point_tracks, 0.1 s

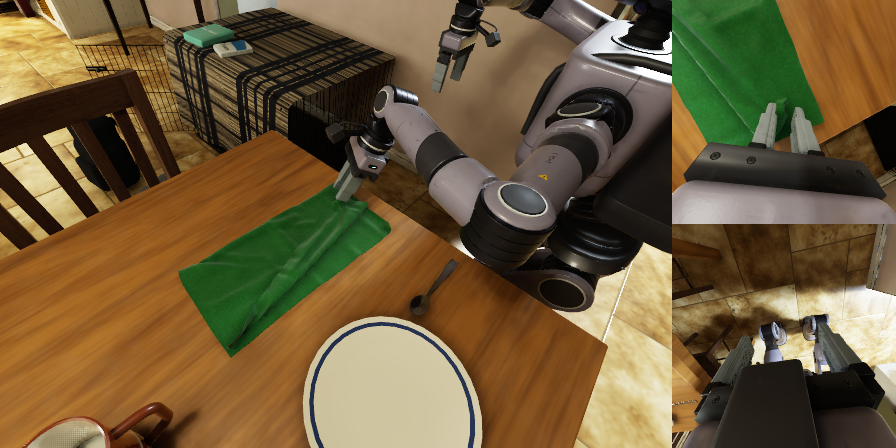R 305 -394 891, -6 66 75, 68 -52 51, 94. L 14 -73 699, -43 64 64, -16 -75 64, 24. Camera 1278, 6 -66 -75
0: (461.0, 31.6, 0.801)
1: (434.9, 86.1, 0.861)
2: (455.9, 73.8, 0.920)
10: (369.4, 145.2, 0.623)
11: (339.9, 182.3, 0.713)
12: (343.4, 196.1, 0.685)

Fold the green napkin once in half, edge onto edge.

0: (461.0, 31.7, 0.801)
1: (434.9, 86.1, 0.861)
2: (455.9, 73.8, 0.920)
10: (364.4, 145.7, 0.623)
11: (338.2, 183.7, 0.716)
12: (342.1, 197.5, 0.688)
